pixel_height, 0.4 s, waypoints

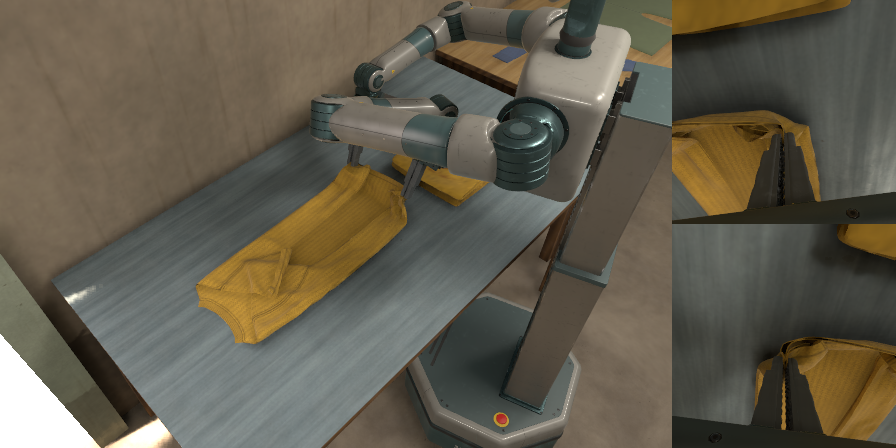R 18 1097 1291, -19 94 -29, 72 -7 -69, 5. L 170 1093 1142, -30 94 -19, 69 7 -72, 3. Base. Camera 1185, -2 73 68, 100 3 0

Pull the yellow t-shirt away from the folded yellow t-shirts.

R320147195520500480499 L386186195519500480501 B500500500
